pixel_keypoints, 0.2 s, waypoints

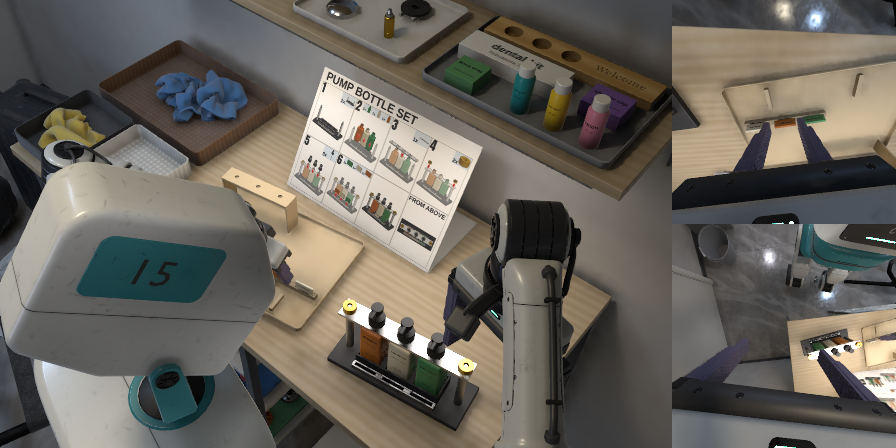R 184 181 850, 1 67 75, -54 -62 57, 128. L -125 99 1482, 20 41 89, -84 -39 37, 49. Base. Camera 1226, -1 -67 -74

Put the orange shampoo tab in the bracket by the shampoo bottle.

R669640499 L425545518 B499500500
